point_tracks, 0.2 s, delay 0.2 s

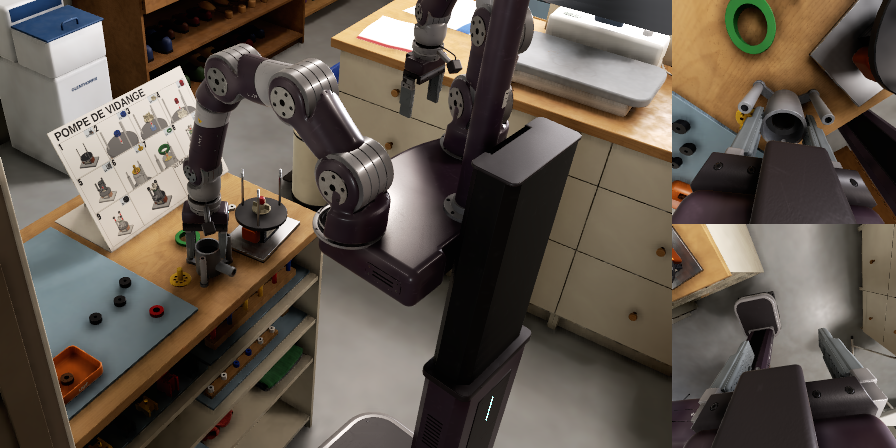R 194 -280 1743, -6 78 62, 67 -43 61, 94. L -286 59 1676, -6 78 62, 100 2 7, 56. Base. Camera 1159, 6 -78 -62
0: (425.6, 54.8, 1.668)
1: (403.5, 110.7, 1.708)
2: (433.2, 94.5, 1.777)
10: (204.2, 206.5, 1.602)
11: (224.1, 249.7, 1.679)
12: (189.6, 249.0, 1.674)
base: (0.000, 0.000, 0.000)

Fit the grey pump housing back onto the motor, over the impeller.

0: (425.5, 54.8, 1.668)
1: (403.4, 110.7, 1.708)
2: (433.1, 94.6, 1.777)
10: (204.2, 176.1, 1.560)
11: (222.4, 221.7, 1.637)
12: (191.5, 221.1, 1.632)
